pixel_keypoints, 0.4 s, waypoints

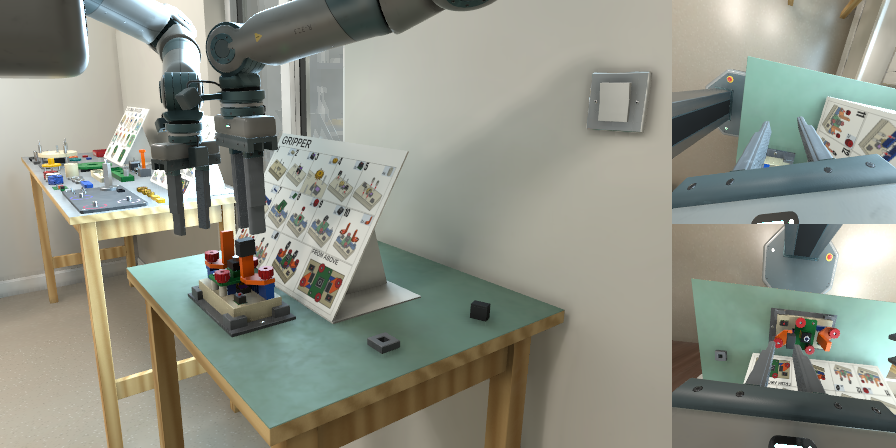R -133 -2 821, 3 96 27, -53 -21 82, 33. L -286 3 1042, 0 97 25, 58 -21 79, 50. Base. Camera 367, 0 -97 -25

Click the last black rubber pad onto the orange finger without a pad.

R503373445506501438502488451 L352412499370496499342507499 B500500500
